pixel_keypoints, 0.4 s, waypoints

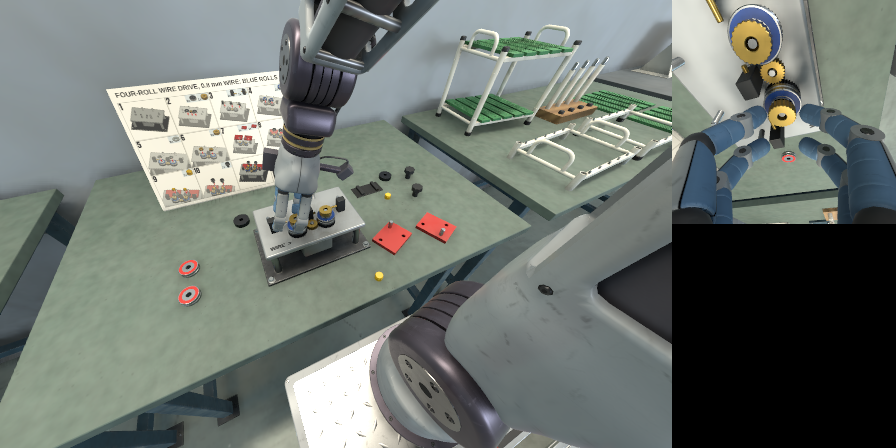R -94 -15 435, -29 67 69, 15 74 -66, 30, tips 18 -23 146, 18 23 147, -18 23 147, -18 -23 147. Base. Head -24 48. Camera 443, 0 -67 -74

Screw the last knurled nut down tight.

R460409498451477492451499508t501507499i500492498m500491498r500509498 B500500500 E499500
